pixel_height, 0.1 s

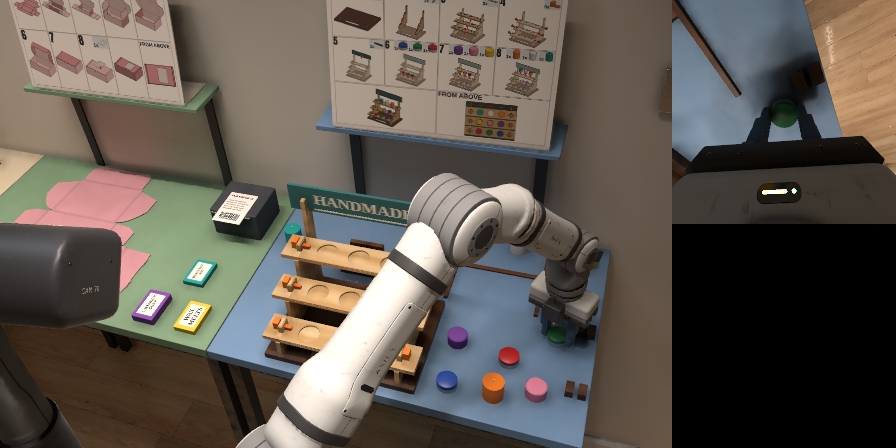R 305 1068 859, 0 100 0, 75 0 -66, 37. Base. Camera 1090, -7 66 75, 99 11 0

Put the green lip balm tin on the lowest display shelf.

R558326040500500500463 B500500500
